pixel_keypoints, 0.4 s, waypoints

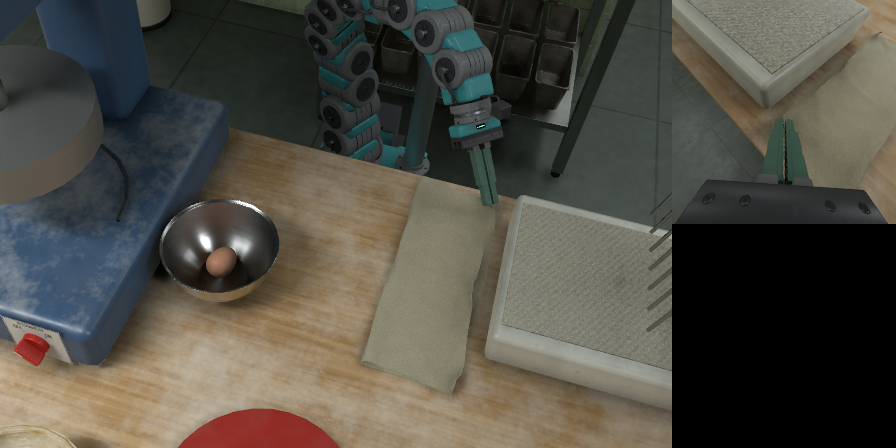R 269 -46 1302, 24 95 19, -91 29 -30, 2. Camera 1878, 5 -63 -77

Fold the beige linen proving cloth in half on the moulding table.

R637367510656462509648466510
